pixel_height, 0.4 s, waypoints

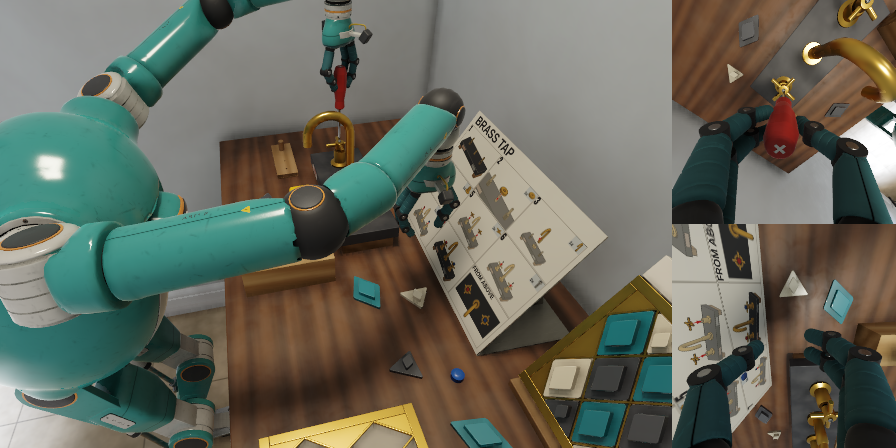R 159 542 628, 0 100 0, -97 0 -22, 44, tips 0 -31 146, 12 30 147, -12 30 147. L -1 406 988, -1 100 0, -61 -1 -79, 19, tips 0 18 145, 12 -19 146, -12 -17 146. Base. Camera 692, -1 65 76, 100 2 0

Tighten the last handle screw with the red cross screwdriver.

R423223149500500500499t500500500i500500500m500500500 L338082286501403500485t500490497i500511497m500504499 B500500500
